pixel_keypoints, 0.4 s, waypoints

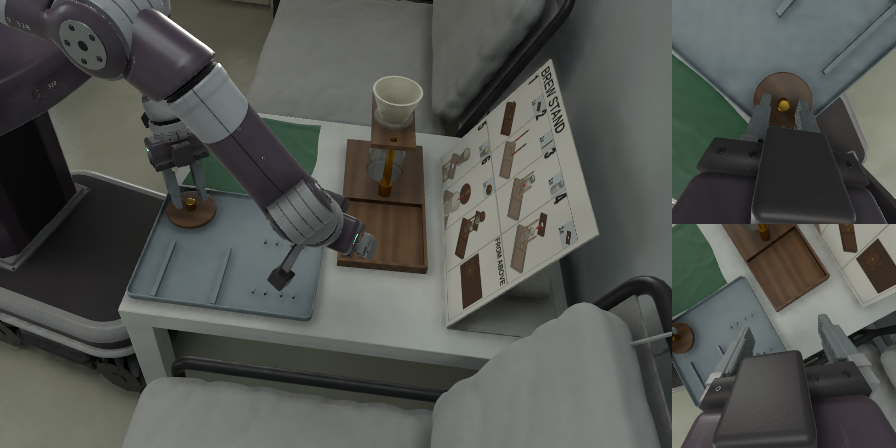R 6 19 906, 22 16 96, 89 38 -26, 92. L -268 -50 1100, 11 85 51, -87 33 -37, 37. Base. Camera 844, 6 -67 -74

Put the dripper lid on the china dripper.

R484498501470496501536538501 L339375508341471508367458506
